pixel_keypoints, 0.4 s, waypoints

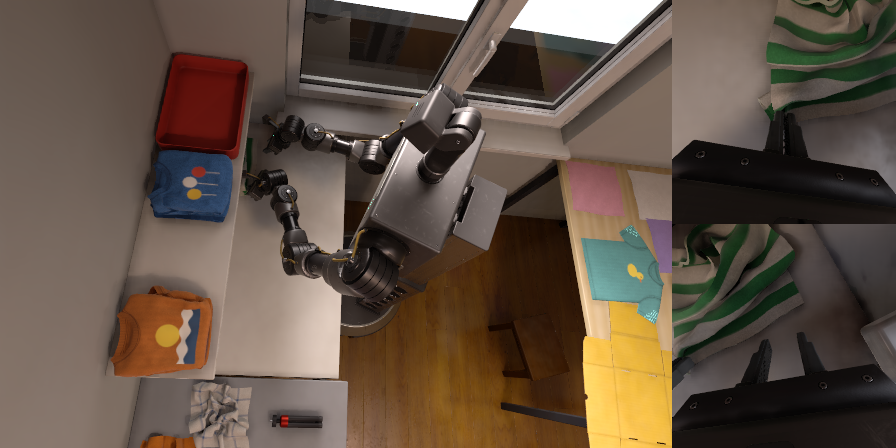R -272 -312 1542, -56 13 82, 31 -88 36, 36. L -334 -139 1507, -58 6 81, 42 -83 36, 4. Base. Camera 1434, 14 -33 -93

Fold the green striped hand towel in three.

R438370502422392502427375502 L429451494418455493416459496 B500500500
